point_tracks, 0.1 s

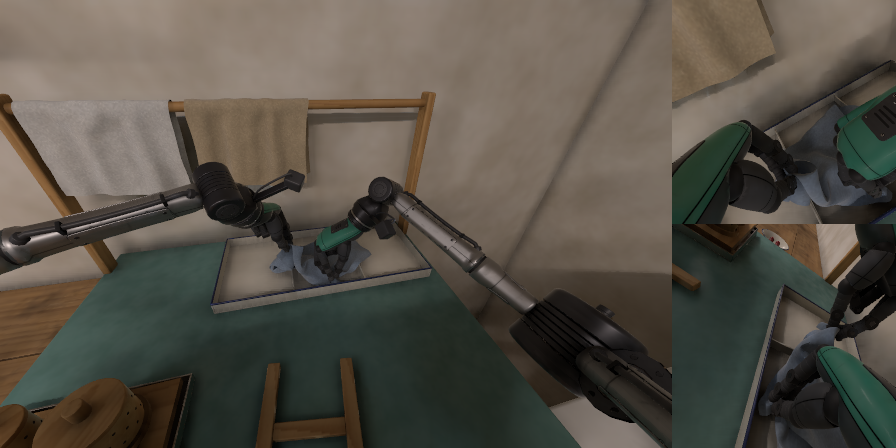R -8 113 551, -1 87 50, -100 0 -2, 0, tips 14 40 126, 24 50 126, 6 52 126, -10 43 56, -22 42 51. L -111 46 525, 26 78 56, 14 55 -83, 0, tips 16 -41 123, 24 -53 125, 6 -53 124, -10 -43 56, -22 -42 51. Base. Head -6 26. Camera 424, 1 -84 -55
0: (332.0, 227.5, 0.491)
1: (336.0, 272.2, 0.551)
2: (327.3, 272.2, 0.550)
3: (0.014, 0.040, 0.126)
4: (0.024, 0.050, 0.126)
5: (0.006, 0.052, 0.126)
6: (-0.010, 0.043, 0.056)
7: (-0.022, 0.042, 0.051)
10: (260.5, 198.0, 0.458)
11: (284.3, 247.0, 0.517)
12: (284.6, 241.3, 0.534)
13: (0.016, -0.041, 0.123)
14: (0.024, -0.053, 0.125)
15: (0.006, -0.053, 0.124)
16: (-0.010, -0.043, 0.056)
17: (-0.022, -0.042, 0.051)
base: (0.000, 0.000, 0.000)
head: (-0.098, 0.449)

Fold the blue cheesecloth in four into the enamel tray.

0: (332.0, 226.4, 0.490)
1: (336.0, 271.3, 0.550)
2: (327.3, 271.3, 0.549)
3: (0.016, 0.059, 0.119)
4: (0.022, 0.042, 0.122)
5: (0.006, 0.044, 0.122)
7: (-0.021, 0.041, 0.051)
10: (260.5, 197.7, 0.458)
11: (284.3, 246.7, 0.517)
12: (284.6, 241.0, 0.534)
13: (0.016, -0.051, 0.119)
14: (0.022, -0.045, 0.122)
15: (0.006, -0.049, 0.122)
